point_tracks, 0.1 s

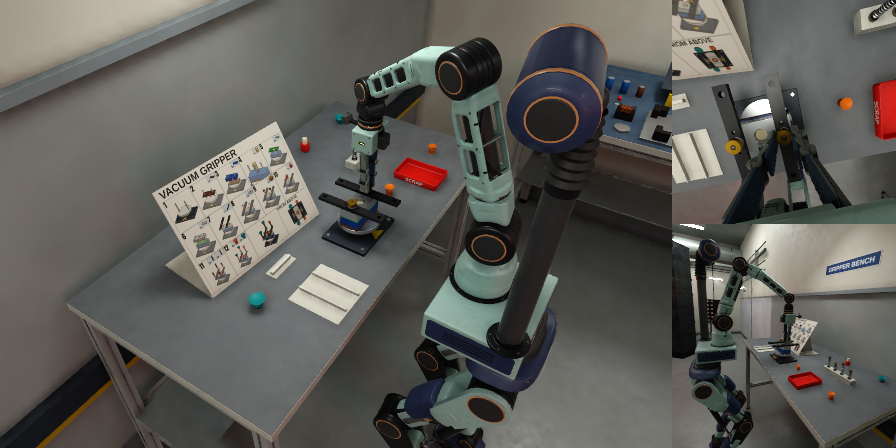R 88 -116 1449, 0 75 66, 49 -57 66, 23. Base. Camera 1857, 0 -76 -65
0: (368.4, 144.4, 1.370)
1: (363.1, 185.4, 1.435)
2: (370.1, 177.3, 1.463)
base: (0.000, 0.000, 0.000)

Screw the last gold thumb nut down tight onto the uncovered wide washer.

0: (368.4, 144.4, 1.370)
1: (364.7, 183.1, 1.443)
2: (368.6, 179.6, 1.455)
